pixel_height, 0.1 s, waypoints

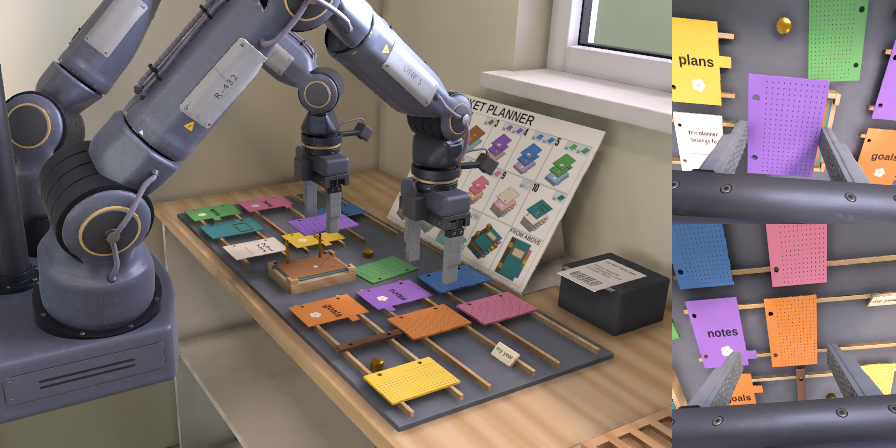R 143 442 1021, 0 100 0, 49 0 -87, 83. L -22 447 1223, 0 100 0, 49 0 -87, 69. Base. Camera 552, 0 35 94, 100 -1 0

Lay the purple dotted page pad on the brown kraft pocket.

R430262110500501500500 L315222105500501500492 B500500500
